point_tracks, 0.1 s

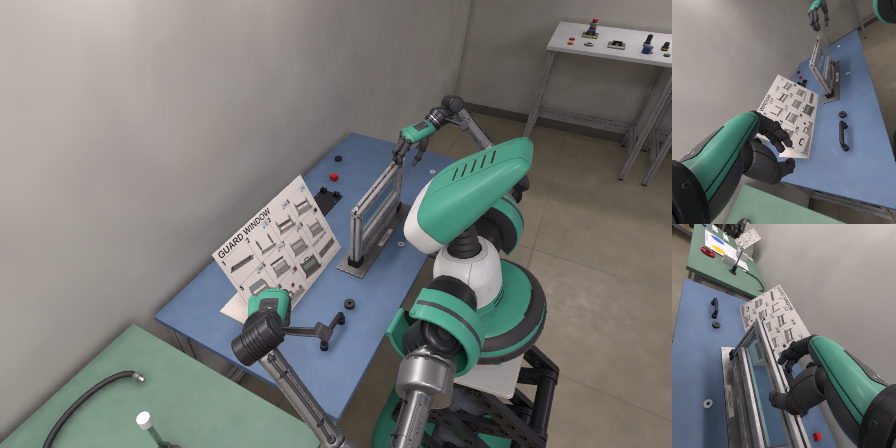R 226 -196 1329, -22 79 57, -89 7 -44, 42, tips 15 18 124, 24 75 126, 7 75 125, -10 41 66, -21 39 60. L -110 203 865, 0 56 83, 5 83 -56, 16, tips 15 -31 124, 24 -62 125, 6 -62 125, -10 -41 66, -22 -39 60. Base. Camera 1791, -1 -76 -65
0: (418.5, 126.5, 1.261)
1: (413.9, 161.3, 1.343)
2: (398.0, 161.4, 1.315)
3: (0.015, 0.018, 0.124)
4: (0.024, 0.075, 0.126)
5: (0.007, 0.075, 0.125)
6: (-0.010, 0.041, 0.066)
7: (-0.021, 0.039, 0.060)
10: (274.8, 296.8, 0.766)
11: (281.5, 329.2, 0.855)
12: (282.0, 312.7, 0.875)
13: (0.015, -0.031, 0.124)
14: (0.024, -0.062, 0.125)
15: (0.006, -0.062, 0.125)
16: (-0.010, -0.041, 0.066)
17: (-0.022, -0.039, 0.060)
base: (0.000, 0.000, 0.000)

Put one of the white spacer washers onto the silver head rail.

0: (422.7, 125.1, 1.261)
1: (417.5, 160.2, 1.341)
2: (402.8, 161.0, 1.310)
10: (274.8, 296.8, 0.766)
11: (281.5, 329.2, 0.855)
12: (281.9, 312.7, 0.875)
14: (0.024, -0.063, 0.125)
17: (-0.021, -0.039, 0.060)
